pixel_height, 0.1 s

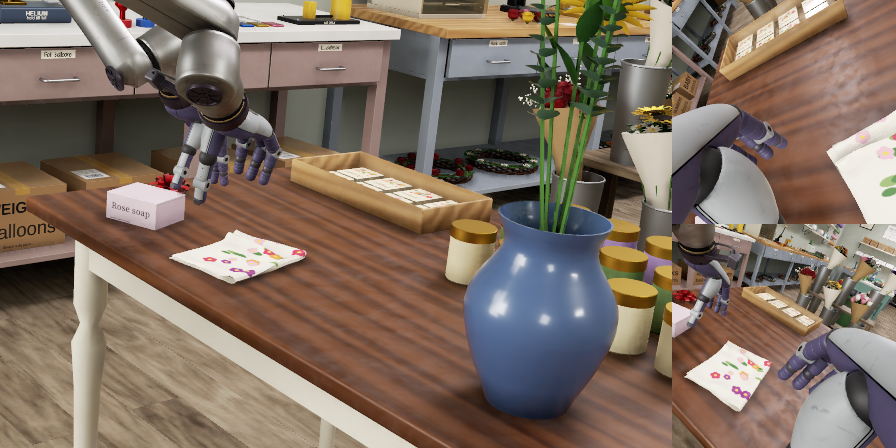R -117 418 1523, -14 95 28, 51 -17 84, 89, tips 16 -2 137, 27 104 138, 5 105 138, -17 105 134. L -187 514 1866, -6 99 -10, -48 -12 -87, 106, tips 16 13 136, 28 -115 137, 6 -115 138, -18 -116 134. Camera 626, 3 29 96, 100 -10 0

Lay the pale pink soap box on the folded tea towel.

R223179208500500500500t499500500i500500500m500500500r500500500 L177168119504499498499t500501500i500500500m500500500r500500500
